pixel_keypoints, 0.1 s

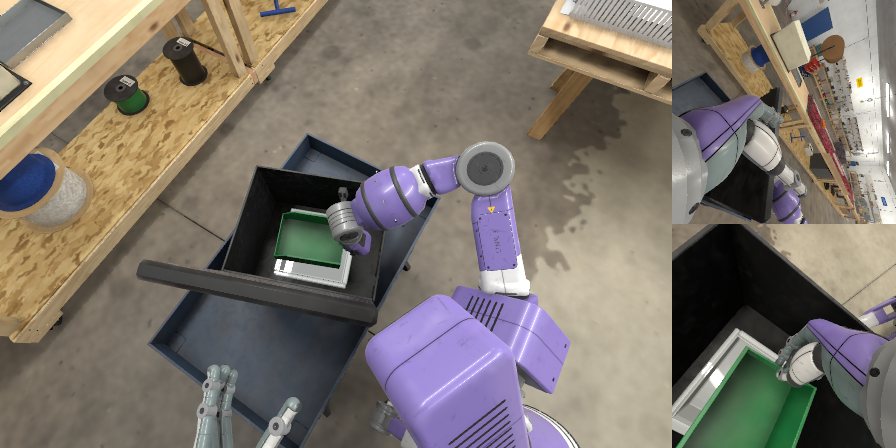R 20 52 931, -47 21 86, 87 29 40, 1, tips 14 42 124, 24 57 124, 6 58 125, -10 43 56. L -95 186 369, 27 -90 34, 84 5 -54, 96, tips 15 12 123, 21 -106 124, 4 -106 125, -13 -107 122. Camera 1762, -6 -37 -93

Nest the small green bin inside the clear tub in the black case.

R530518517505528517508530513t501514495i499495499m499491495r500500500 L371899499
